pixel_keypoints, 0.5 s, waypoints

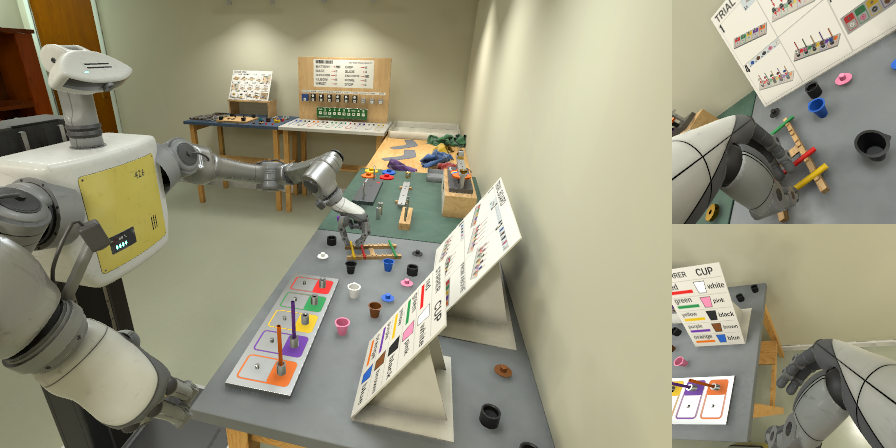R -211 183 465, -12 38 92, 76 63 -16, 47, tips 13 19 134, 25 82 136, 7 82 135, -10 43 71. L 53 55 1198, -2 88 47, -100 1 -6, 16, tips 16 -35 134, 26 -66 135, 7 -67 135, -11 -44 71. Base. Camera 579, 1 -92 -40

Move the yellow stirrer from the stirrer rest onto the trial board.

R288722499308698498344752500t500500500i500500500m500500500r500500501 L516478502508530502522530502t500500500m500500500r500500500 B500500500
